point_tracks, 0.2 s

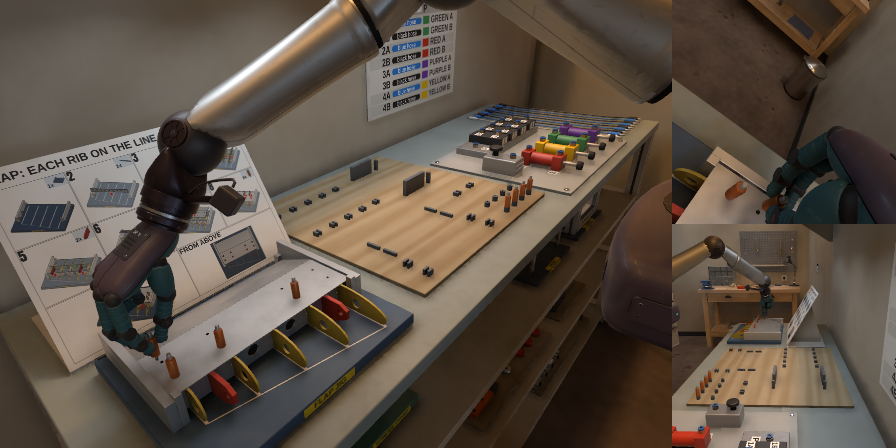R -220 135 527, 7 89 45, -68 37 -64, 2, tips 15 38 124, 24 57 125, 6 53 125, -10 42 58, -21 41 53. Base. Camera 444, -7 -89 -46
0: (122.6, 249.4, 0.473)
1: (159.5, 331.2, 0.534)
2: (142.1, 341.0, 0.520)
3: (0.015, 0.038, 0.124)
4: (0.024, 0.057, 0.125)
5: (0.006, 0.053, 0.125)
6: (-0.010, 0.042, 0.058)
7: (-0.021, 0.041, 0.053)
base: (0.000, 0.000, 0.000)

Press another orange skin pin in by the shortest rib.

0: (124.5, 249.1, 0.474)
1: (160.4, 331.2, 0.534)
2: (144.6, 340.2, 0.521)
3: (0.016, 0.044, 0.123)
4: (0.022, 0.052, 0.123)
5: (0.007, 0.052, 0.124)
6: (-0.011, 0.042, 0.058)
